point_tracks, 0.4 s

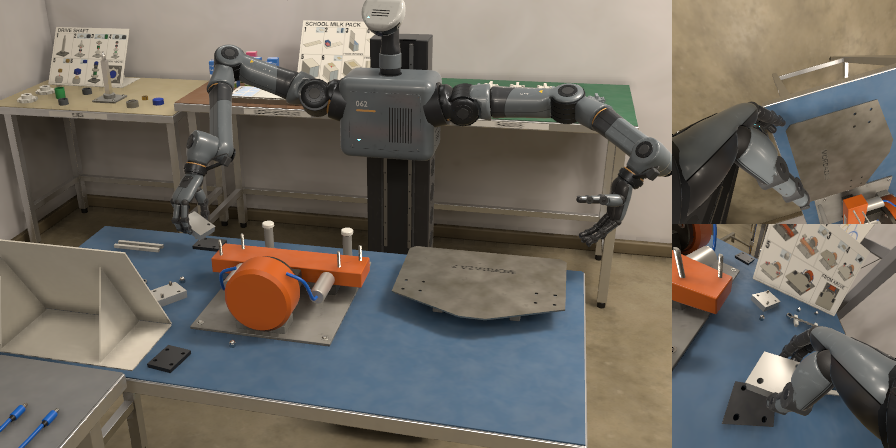R -390 -1 2222, 16 91 38, -57 40 -72, 54, tips 17 11 124, 27 81 125, 6 81 124, -14 43 56. L 617 -10 1979, -95 32 -2, -29 -86 -43, 96, tips 17 13 122, 29 -106 123, 6 -107 125, -18 -107 121. Base. Camera 990, -3 -91 -41
0: (184.5, 182.5, 2.177)
1: (203.8, 217.5, 2.248)
2: (185.3, 228.1, 2.195)
3: (0.017, 0.011, 0.124)
4: (0.027, 0.081, 0.125)
5: (0.006, 0.081, 0.124)
6: (-0.014, 0.043, 0.056)
10: (630.0, 203.3, 1.981)
11: (580.8, 198.6, 1.955)
12: (588.0, 238.8, 2.004)
13: (0.017, 0.013, 0.122)
14: (0.029, -0.106, 0.123)
15: (0.006, -0.107, 0.125)
16: (-0.018, -0.107, 0.121)
base: (0.000, 0.000, 0.000)

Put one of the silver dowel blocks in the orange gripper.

0: (178.9, 184.1, 2.145)
1: (188.7, 218.4, 2.227)
2: (172.1, 226.1, 2.188)
3: (0.019, 0.043, 0.118)
4: (0.026, 0.064, 0.123)
5: (0.006, 0.065, 0.121)
6: (-0.013, 0.043, 0.056)
10: (630.0, 203.3, 1.981)
11: (580.8, 198.6, 1.954)
12: (587.9, 238.8, 2.004)
14: (0.029, -0.106, 0.124)
